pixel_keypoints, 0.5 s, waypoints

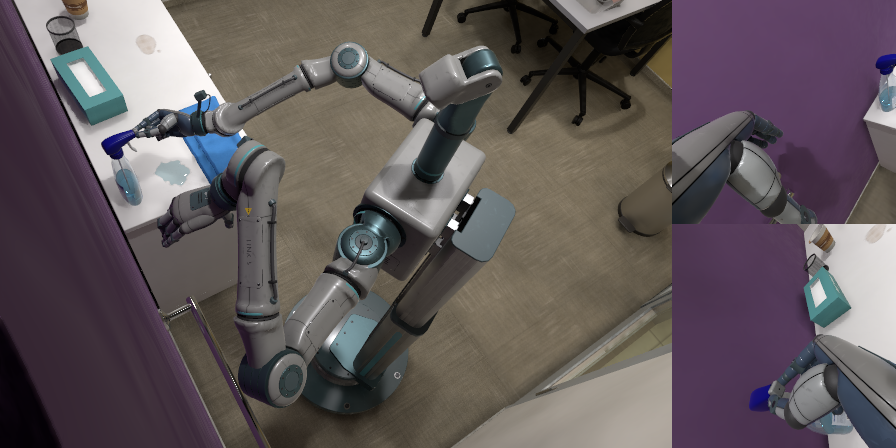R -491 -230 1239, -77 49 -41, -63 -48 61, 0, tips 16 32 122, 16 60 122, 7 31 73, -8 28 67, -17 30 58. L -259 3 931, -15 47 87, 97 -8 21, 93, tips 15 10 122, 21 -103 119, 4 -105 123, -13 -106 119, -28 -102 98. Camera 2075, 15 -48 -87

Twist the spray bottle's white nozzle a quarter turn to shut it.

R346332502306365505302356497t501519493i502487496m500501496r500501496l501501499 L355450500
